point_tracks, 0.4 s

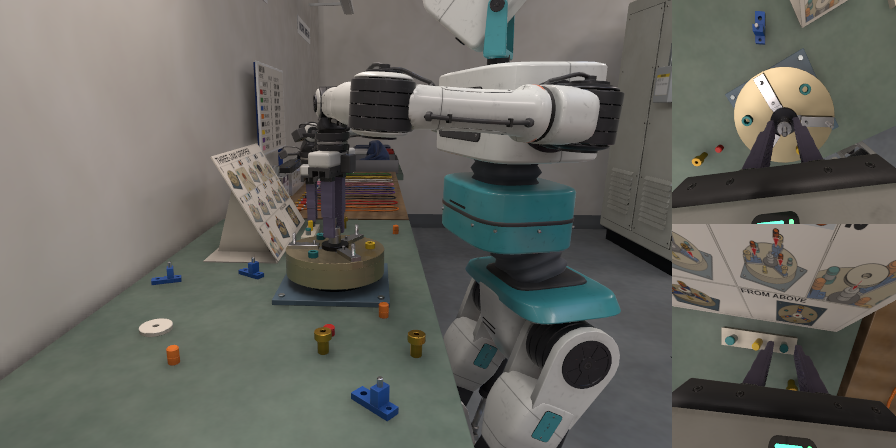R -73 -24 1431, 2 97 24, 8 -25 97, 38. L -4 11 967, 2 97 25, 43 -23 88, 34. Base. Camera 1192, -1 -97 -24
0: (310.5, 177.1, 1.401)
1: (310.4, 217.5, 1.403)
2: (312.8, 213.2, 1.459)
10: (332.0, 171.6, 0.937)
11: (338.4, 225.3, 0.991)
12: (327.4, 231.5, 0.943)
base: (0.000, 0.000, 0.000)

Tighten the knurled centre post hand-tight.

0: (310.4, 177.2, 1.402)
1: (310.3, 217.6, 1.403)
2: (312.8, 213.3, 1.459)
10: (332.4, 171.6, 0.937)
11: (328.0, 225.4, 0.991)
12: (338.6, 231.4, 0.943)
